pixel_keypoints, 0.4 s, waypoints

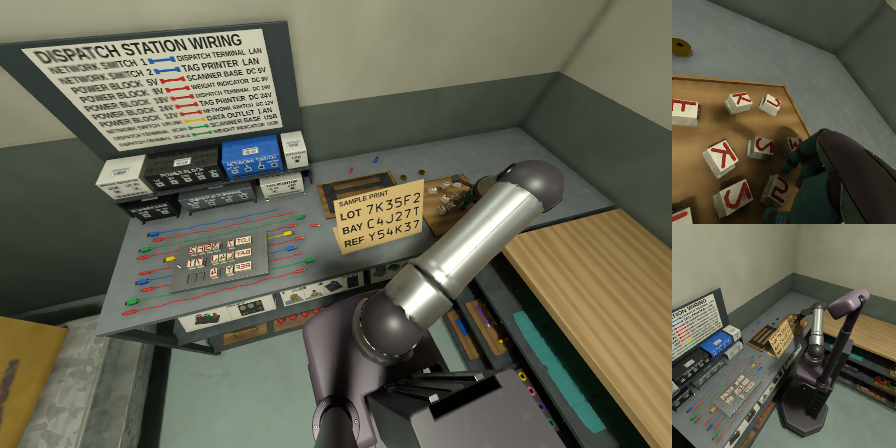R 547 -85 953, 0 57 82, 58 -67 46, 25, tips 15 19 124, 15 75 126, 7 43 74, -10 40 66, -22 39 60. Base. Camera 772, 0 -56 -83

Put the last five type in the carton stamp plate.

R641440502625473505627466499t500505500i500494500m500501499r500500500l501500500 B500500500
